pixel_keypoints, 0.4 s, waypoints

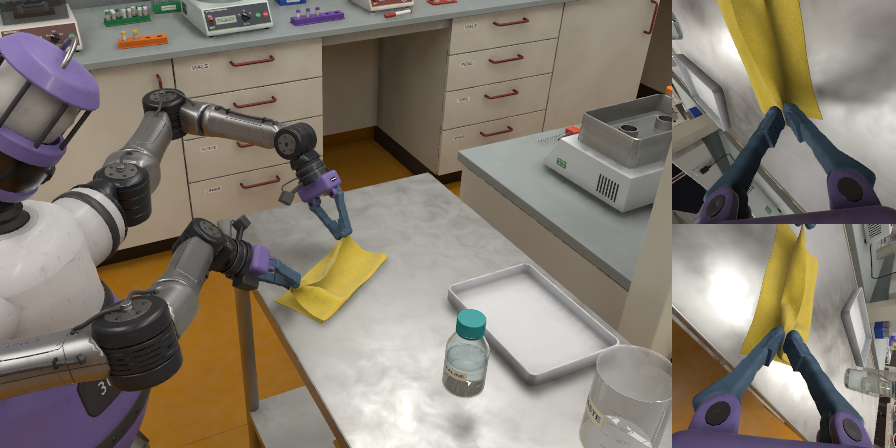R -84 104 1308, 69 33 64, 72 -23 -66, 1. L 13 16 1453, 46 89 5, -67 30 68, 1. Camera 842, 0 -84 -54

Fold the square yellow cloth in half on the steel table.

R395560513439591516452585507 L471438513491518516504510508
